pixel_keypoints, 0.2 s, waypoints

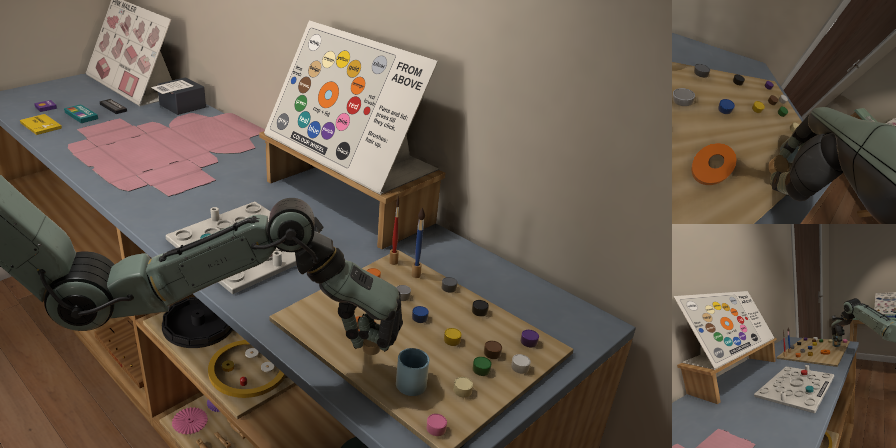R 61 199 1154, 2 86 51, 98 8 -19, 12, tips 19 34 148, 21 78 150, 8 52 85, -13 49 75. Base. Camera 831, 2 -86 -51

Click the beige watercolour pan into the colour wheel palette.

R536571490529658490541659492t502520494i503482494m500500497r500500498
